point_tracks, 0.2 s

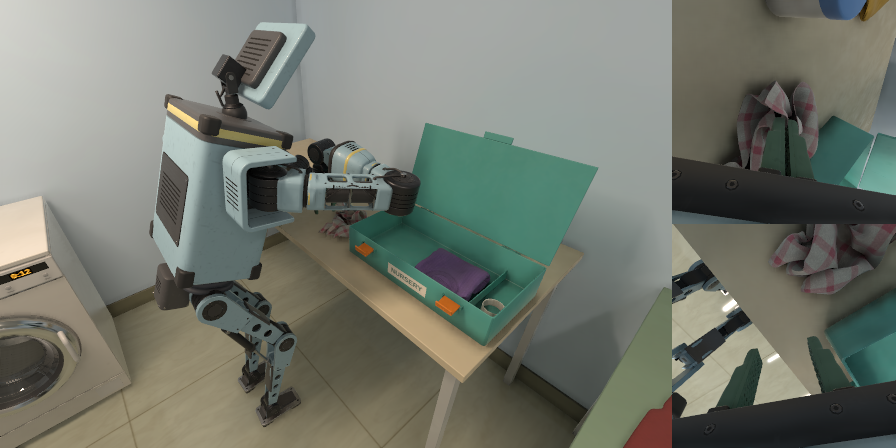R -39 -53 1152, 2 84 54, 95 -18 24, 50. L -5 -98 1379, 69 61 38, 72 -57 -40, 2. Base. Camera 1547, -2 -84 -55
0: (322.3, 176.2, 1.087)
1: (314.0, 209.4, 1.143)
2: (333.3, 206.1, 1.160)
10: (313.2, 180.4, 1.334)
11: (335.7, 197.9, 1.375)
12: (331.9, 201.0, 1.384)
base: (0.000, 0.000, 0.000)

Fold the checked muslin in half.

0: (322.3, 176.2, 1.086)
1: (314.0, 209.5, 1.143)
2: (333.3, 206.1, 1.160)
10: (313.3, 180.2, 1.334)
11: (335.6, 197.9, 1.375)
12: (332.2, 200.7, 1.383)
